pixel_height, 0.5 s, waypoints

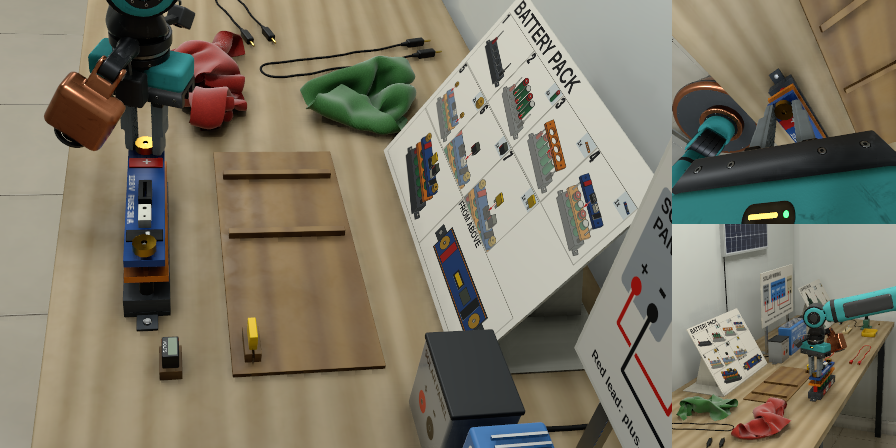R -167 614 836, 0 100 0, 98 0 -19, 23. Camera 719, 7 65 75, 99 -11 0

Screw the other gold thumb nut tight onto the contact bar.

R144140105500514500494
